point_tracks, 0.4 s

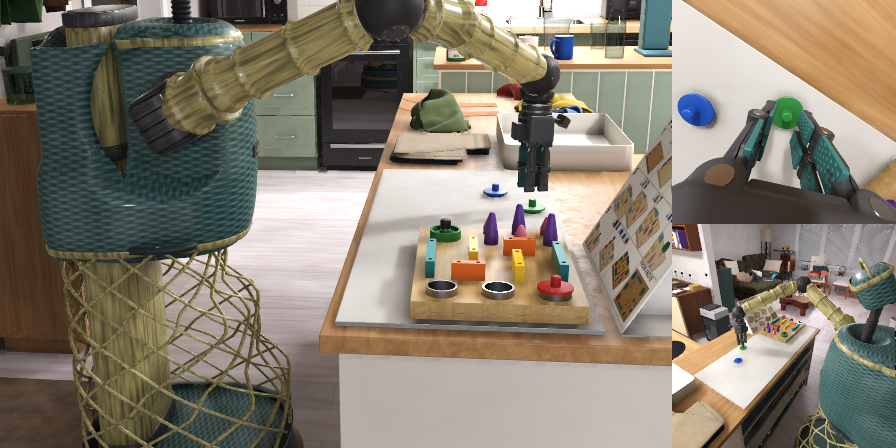R 427 -93 1905, 1 95 30, 13 29 -95, 30. Base. Camera 562, -2 -95 -30
0: (534.8, 125.3, 1.870)
1: (527.9, 177.2, 1.929)
2: (535.8, 182.8, 1.882)
base: (0.000, 0.000, 0.000)

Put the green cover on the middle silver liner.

0: (534.8, 127.6, 1.870)
1: (528.1, 179.3, 1.930)
2: (536.1, 185.1, 1.883)
